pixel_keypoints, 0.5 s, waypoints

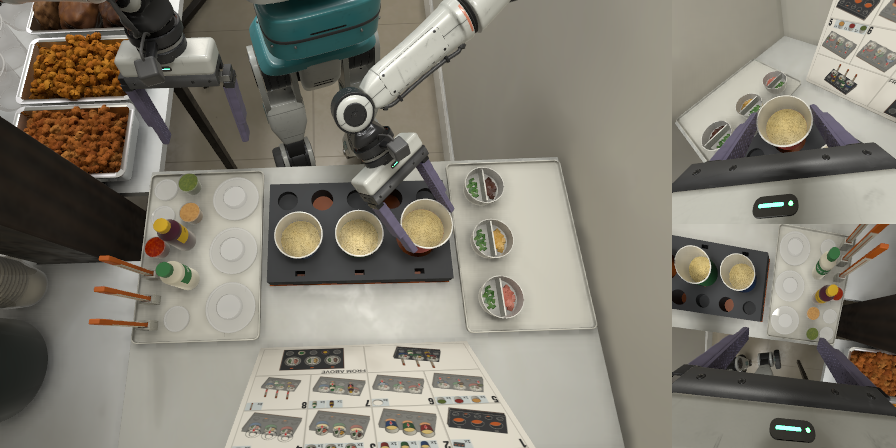R -228 -157 649, 2 48 88, -100 3 1, 128. L 171 3 694, 57 69 45, -69 69 -20, 95. Camera 807, -2 -30 -96

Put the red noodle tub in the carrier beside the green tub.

R342279500 L558434518570535518607475516
